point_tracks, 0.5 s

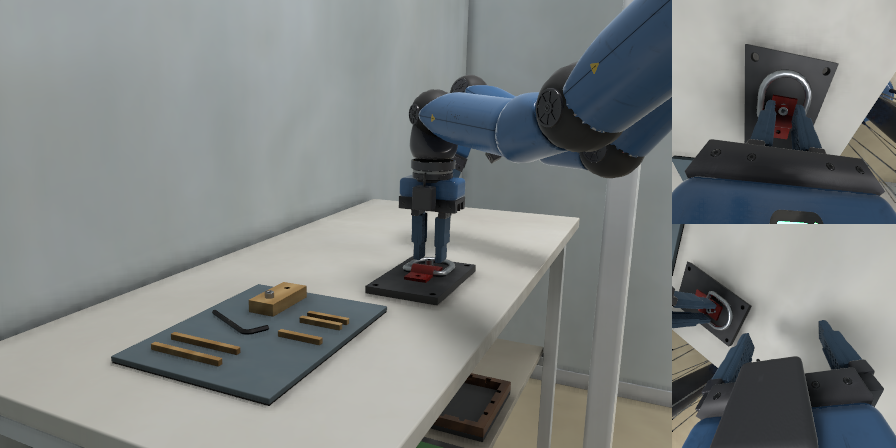R 179 -44 1210, -36 93 -8, -25 -1 97, 94. L 154 46 1031, 0 98 22, 88 10 -47, 26. Camera 1159, 0 -98 -22
0: (450.0, 142.4, 1.220)
1: (440.8, 199.2, 1.154)
2: (417.2, 200.8, 1.265)
10: (431.5, 178.6, 1.005)
11: (442.6, 253.3, 1.021)
12: (416.0, 249.7, 1.042)

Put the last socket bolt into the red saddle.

0: (449.9, 142.4, 1.220)
1: (440.7, 199.2, 1.154)
2: (417.1, 200.8, 1.265)
10: (418.1, 160.7, 0.984)
11: (429.7, 237.2, 1.000)
12: (402.8, 234.0, 1.021)
